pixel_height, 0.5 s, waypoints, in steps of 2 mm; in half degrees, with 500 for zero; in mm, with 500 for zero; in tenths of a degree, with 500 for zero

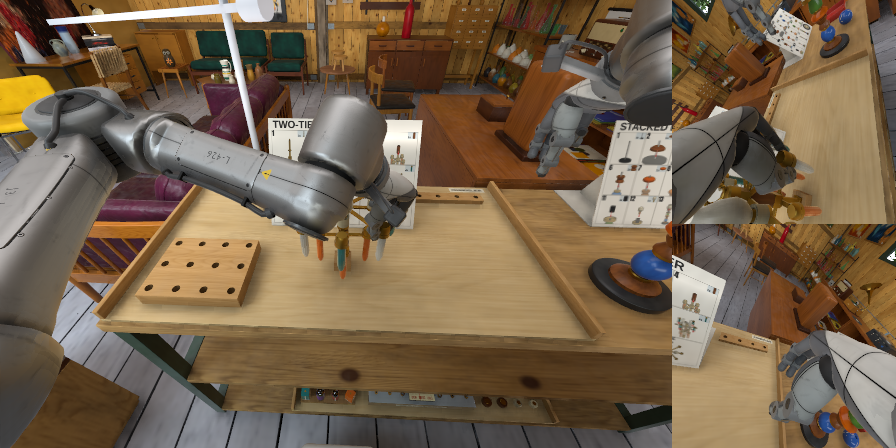R 361 220 408, 0 100 0, 46 0 89, 46, tips 13 19 134, 25 82 135, 7 82 135, -11 44 71. L 85 324 338, -8 99 11, -77 0 -63, 9, tips 16 -33 134, 16 -68 135, 7 -48 69, -11 -45 61. Base. Camera 1332, 0 67 74, 100 0 0

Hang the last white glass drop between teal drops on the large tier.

R540158556t500499500i500500500r500500499 L383227505500494501491t502475490i505525490m500499499r500499499 B500500500
